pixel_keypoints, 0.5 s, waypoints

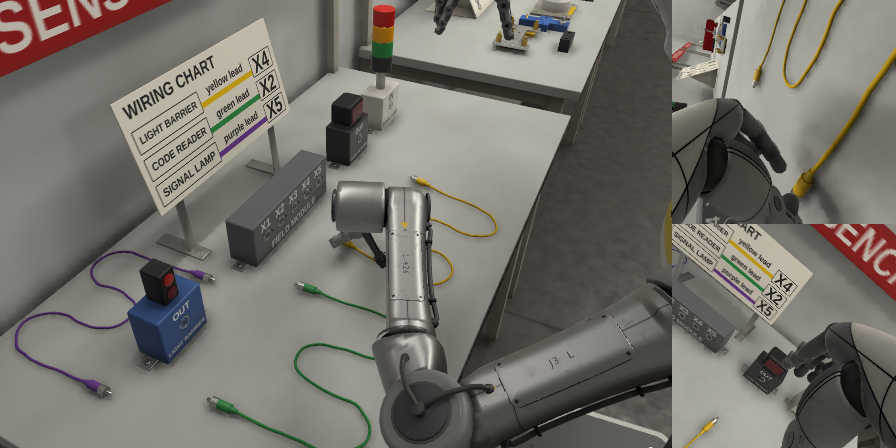R 248 -349 1061, 0 78 62, -93 -23 30, 104, tips 9 -10 133, 25 112 135, 7 113 135, -11 113 131. L 20 20 1102, -45 42 79, -63 48 -61, 12, tips 16 -31 122, 18 -71 124, 7 -47 81, -11 -44 71. Camera 731, 0 -78 -62

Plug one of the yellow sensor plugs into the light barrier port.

R646121500671217500603203500 L542487515506533515515523512t500500499i499500500m500501499r500500500
